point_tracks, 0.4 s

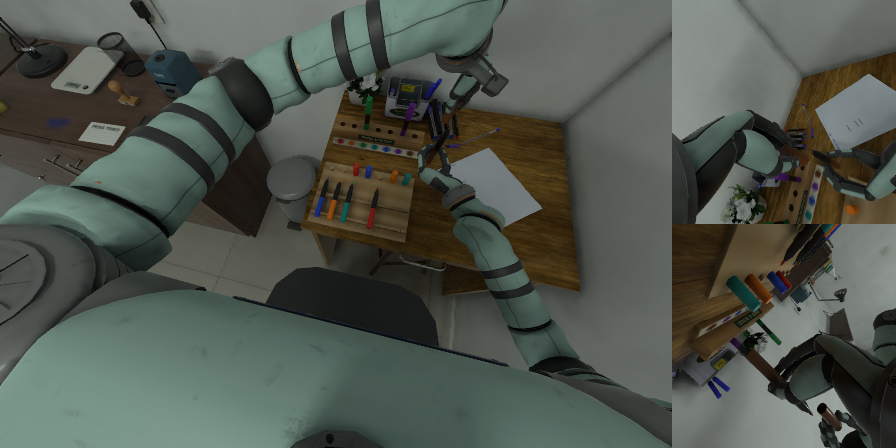R 236 -172 530, 24 -91 32, -97 -22 10, 10, tips 12 27 104, 17 50 105, 3 50 105. L 218 -220 415, 2 36 93, -76 62 -22, 9, tips 13 -29 105, 20 -51 106, 5 -51 105. Base. Camera 577, -3 -35 -94
0: (429.2, 194.5, 0.491)
1: (441.2, 151.4, 0.528)
2: (428.2, 149.0, 0.531)
3: (0.012, 0.027, 0.104)
4: (0.017, 0.050, 0.105)
5: (0.003, 0.050, 0.105)
10: (494.6, 28.7, 0.303)
11: (447.8, 108.3, 0.412)
12: (457.8, 100.4, 0.418)
13: (0.013, -0.029, 0.105)
14: (0.020, -0.051, 0.106)
15: (0.005, -0.051, 0.105)
base: (0.000, 0.000, 0.000)

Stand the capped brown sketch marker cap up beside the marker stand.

0: (429.2, 194.7, 0.491)
1: (439.0, 151.1, 0.529)
2: (430.4, 149.5, 0.531)
3: (0.014, 0.038, 0.101)
4: (0.017, 0.044, 0.103)
5: (0.004, 0.047, 0.103)
10: (504.6, 29.0, 0.303)
11: (457.1, 107.0, 0.413)
12: (463.9, 101.5, 0.417)
13: (0.014, -0.041, 0.101)
14: (0.019, -0.045, 0.103)
15: (0.005, -0.046, 0.103)
